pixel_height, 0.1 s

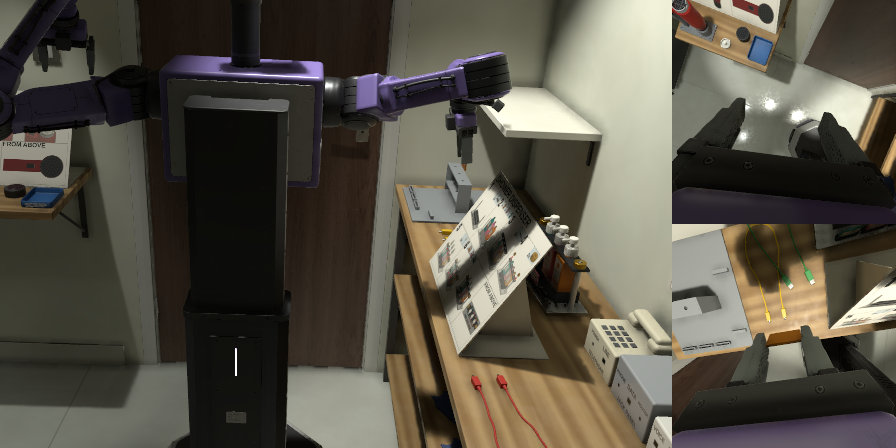R 371 567 1731, 15 99 2, 2 2 -100, 43. L -630 376 1680, -15 90 41, 97 7 21, 94. Base. Camera 828, 2 41 91, 100 -5 0

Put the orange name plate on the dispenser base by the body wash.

R480147301499501500490 L068065453 B500500500
